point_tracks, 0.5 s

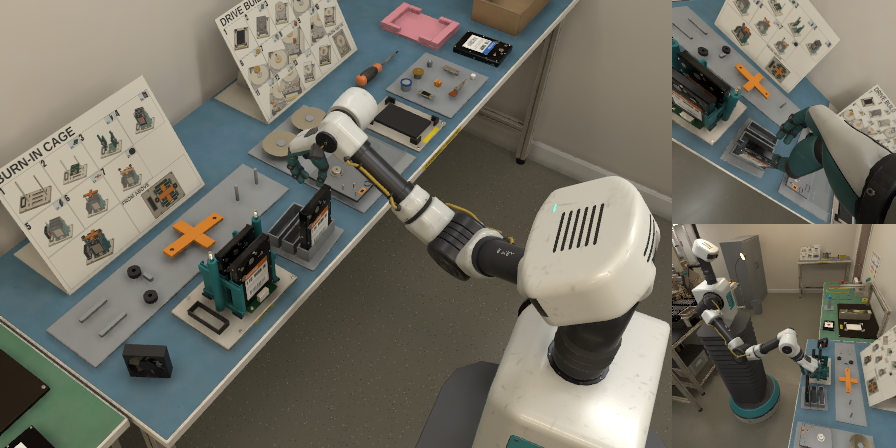R -52 -94 1529, 7 69 72, -86 -32 40, 23, tips 15 28 124, 24 66 125, 6 66 125, -10 40 66, -21 39 60. Base. Camera 2154, 1 -67 -74
0: (304.0, 131.8, 1.443)
1: (318.9, 180.6, 1.521)
2: (301.1, 174.3, 1.538)
3: (0.015, 0.028, 0.124)
4: (0.024, 0.066, 0.125)
5: (0.006, 0.066, 0.125)
6: (-0.010, 0.040, 0.066)
7: (-0.021, 0.039, 0.060)
base: (0.000, 0.000, 0.000)

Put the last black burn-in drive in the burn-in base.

0: (308.2, 141.6, 1.472)
1: (322.6, 189.2, 1.548)
2: (305.1, 183.1, 1.565)
